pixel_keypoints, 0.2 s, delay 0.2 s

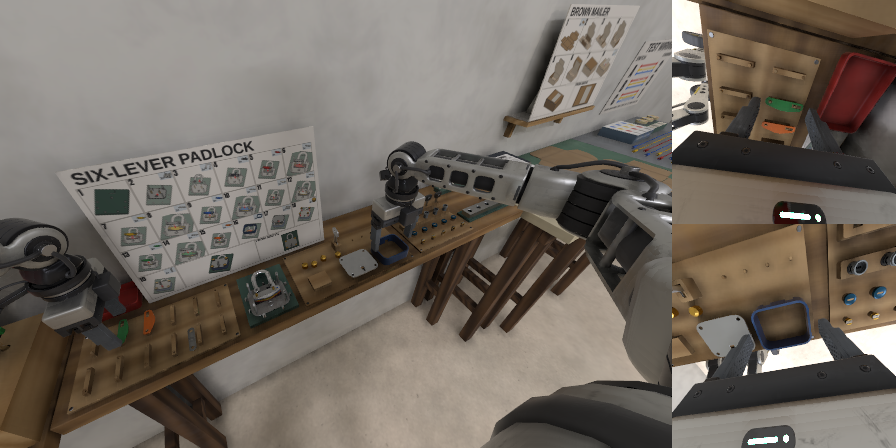R 139 36 629, 0 77 64, 88 -30 36, 91. L -408 186 467, 0 77 64, -47 -56 68, 64. Base. Camera 485, 0 -77 -64

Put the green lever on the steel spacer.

R562460500 L239591510284623508278680509 B500500500
